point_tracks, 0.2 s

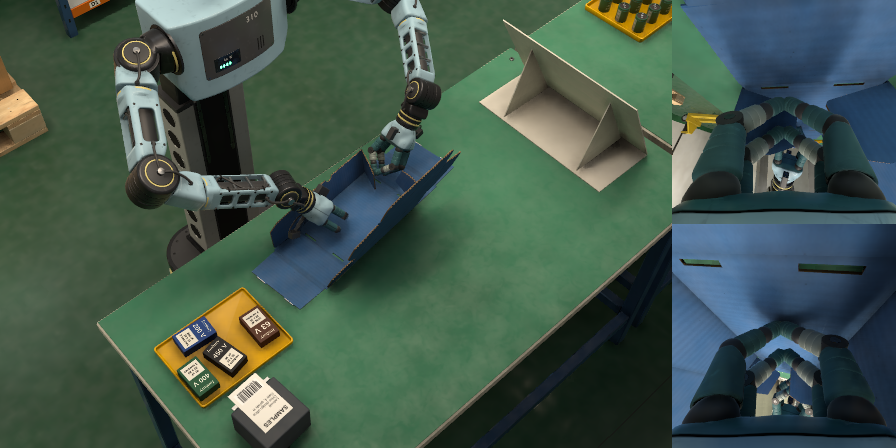R 6 -8 2112, 56 31 77, -65 -41 64, 0, tips 18 -7 130, 19 2 128, -19 5 131, -19 -5 131. L 111 -135 2178, -45 81 38, 68 58 -45, 0, tips 19 6 129, 19 -5 129, -19 -5 128, -19 6 129. Base. Camera 2500, -1 -61 -80
0: (308.6, 203.4, 2.020)
1: (340.2, 221.3, 2.106)
2: (334.9, 217.9, 2.118)
3: (0.018, -0.007, 0.130)
4: (0.019, 0.002, 0.128)
5: (-0.019, 0.005, 0.131)
6: (-0.019, -0.005, 0.131)
10: (402.2, 128.4, 2.133)
11: (382.2, 171.4, 2.174)
12: (376.6, 167.0, 2.183)
13: (0.019, 0.006, 0.129)
14: (0.019, -0.005, 0.129)
15: (-0.019, -0.005, 0.128)
16: (-0.019, 0.006, 0.129)
base: (0.000, 0.000, 0.000)

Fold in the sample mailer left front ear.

0: (308.8, 206.6, 2.027)
1: (340.2, 224.2, 2.113)
2: (334.8, 220.7, 2.126)
3: (0.019, 0.019, 0.115)
4: (0.019, -0.030, 0.104)
5: (-0.019, -0.032, 0.101)
6: (-0.019, 0.032, 0.101)
10: (402.5, 129.0, 2.133)
11: (382.5, 171.9, 2.174)
12: (376.9, 167.5, 2.183)
13: (0.019, 0.006, 0.130)
14: (0.019, -0.004, 0.129)
15: (-0.019, -0.004, 0.128)
16: (-0.019, 0.005, 0.129)
